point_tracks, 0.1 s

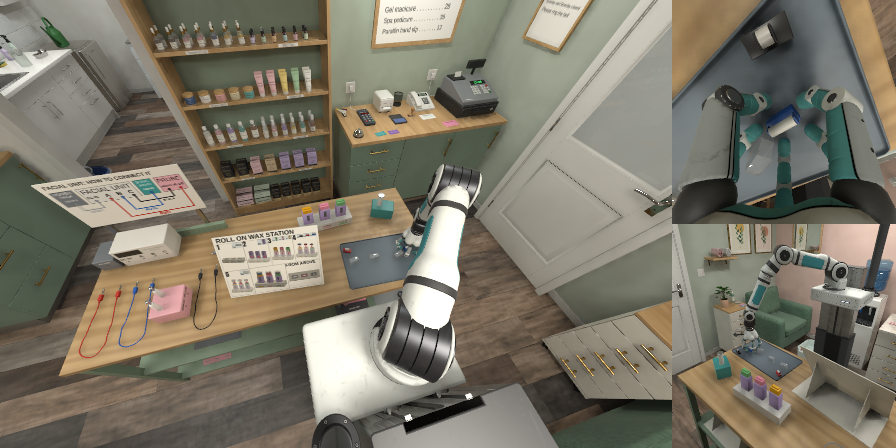R 369 122 1141, 0 60 80, 19 78 -59, 56, tips 0 -36 146, 35 -11 147, 21 29 147, -21 29 147, -35 -12 147. Base. Head -14 53. Camera 1003, 0 -60 -80
0: (414.1, 233.5, 1.045)
1: (404.6, 240.7, 1.163)
2: (410.3, 253.3, 1.118)
3: (0.000, -0.036, 0.146)
4: (0.035, -0.011, 0.147)
5: (0.021, 0.029, 0.147)
6: (-0.021, 0.029, 0.147)
7: (-0.035, -0.012, 0.147)
base: (0.000, 0.000, 0.000)
head: (-0.249, 0.920)

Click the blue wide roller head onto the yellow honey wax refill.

0: (413.8, 233.8, 1.047)
1: (404.4, 240.9, 1.165)
2: (410.1, 253.6, 1.120)
3: (0.000, -0.036, 0.147)
4: (0.036, -0.011, 0.147)
